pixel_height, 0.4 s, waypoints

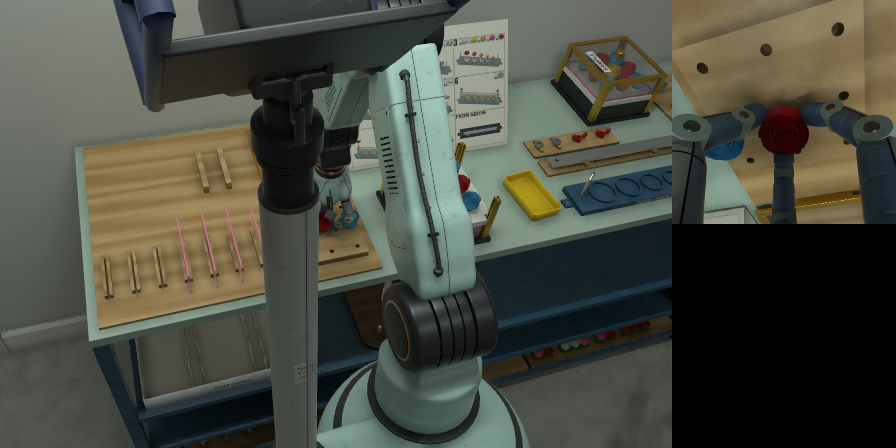R 47 975 857, 0 100 0, -89 0 46, 30, tips 0 -24 146, 20 12 146, -19 11 147. Base. Camera 1030, 5 75 66, 100 -7 0

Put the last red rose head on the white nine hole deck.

R335190134500500500485t500506498i492495497m508495497 B500500500
